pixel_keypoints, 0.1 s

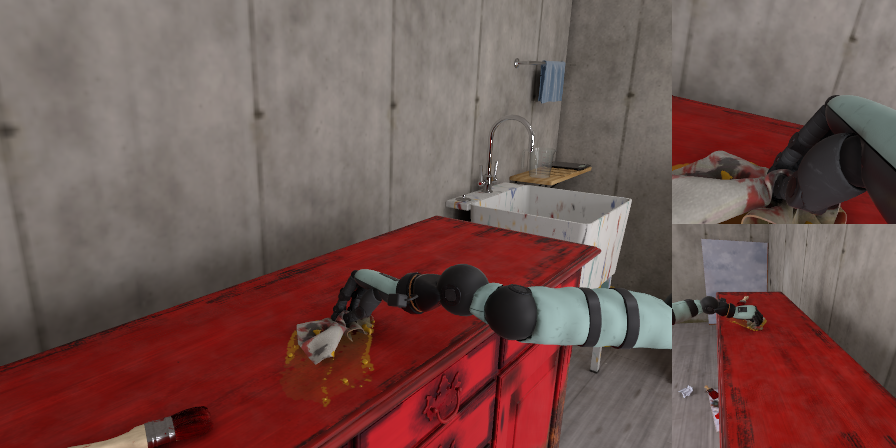R 8 163 870, -59 71 39, -41 -68 61, 0, tips 13 39 125, 21 51 126, 5 53 126, -10 42 119, -28 48 109. Base. Camera 1360, -1 -96 -27

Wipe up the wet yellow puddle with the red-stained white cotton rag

R546569503507644503502631503t509545472i498474486m500485491r500500500l500500500 B500500500
